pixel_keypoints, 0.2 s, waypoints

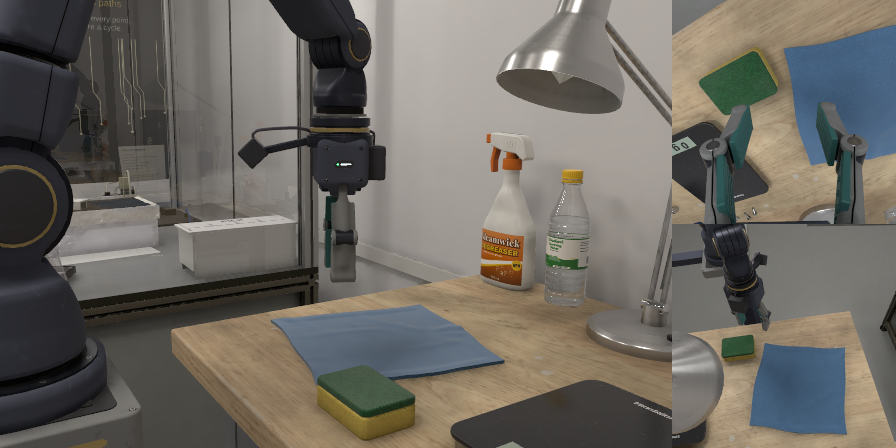R 4 42 690, 0 98 17, -12 -17 98, 54. Camera 1192, 0 -98 -18

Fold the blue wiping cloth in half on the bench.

R498423512497595525498574502
